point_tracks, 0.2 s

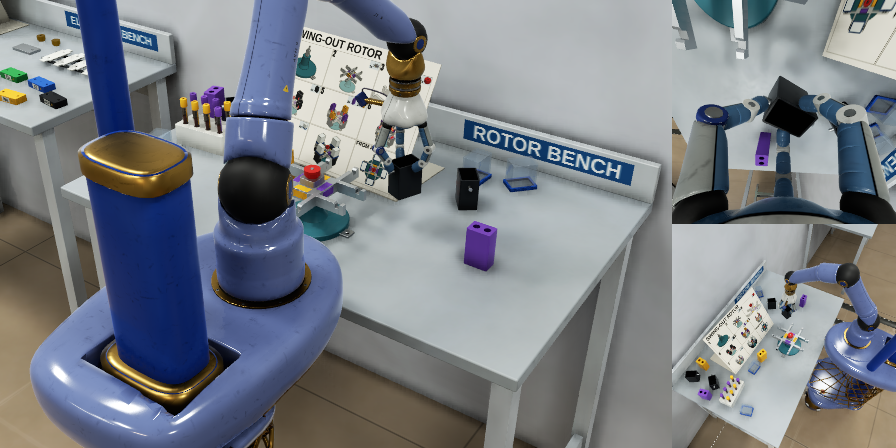R 130 -123 1690, 1 84 54, 85 -29 44, 42, tips 0 -29 146, 25 14 146, -26 14 146. Base. Camera 943, -1 -85 -53
0: (403.3, 104.4, 1.625)
1: (388.3, 164.6, 1.677)
2: (413.9, 156.4, 1.704)
3: (0.000, -0.029, 0.146)
4: (0.025, 0.014, 0.146)
5: (-0.026, 0.014, 0.146)
base: (0.000, 0.000, 0.000)

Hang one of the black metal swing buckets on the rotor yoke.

0: (384.1, 85.4, 1.632)
1: (370.9, 143.8, 1.691)
2: (393.5, 140.6, 1.702)
3: (0.000, -0.019, 0.142)
4: (0.011, 0.008, 0.141)
5: (-0.013, 0.007, 0.141)
